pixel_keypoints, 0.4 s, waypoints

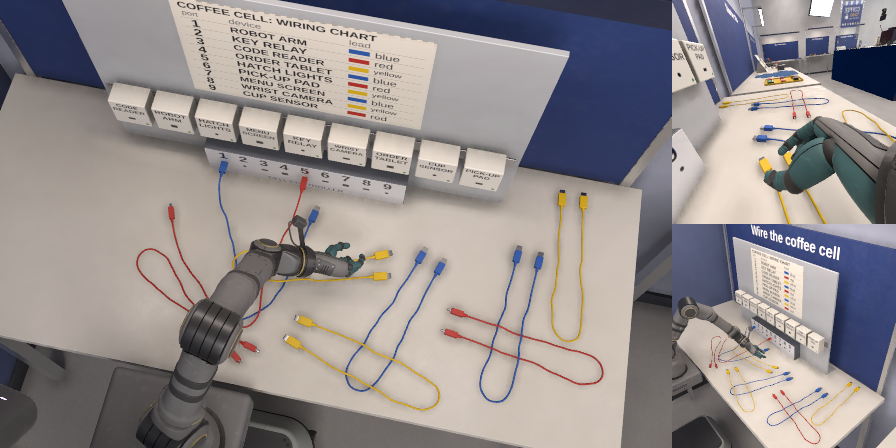R 37 59 1776, 48 -33 81, 78 59 -23, 15, tips 13 20 104, 13 59 106, 5 36 63. Base. Camera 1755, 0 -37 -93

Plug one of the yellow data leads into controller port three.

R473547512512532504518550503t500499500i499500499m500500500 B500500500
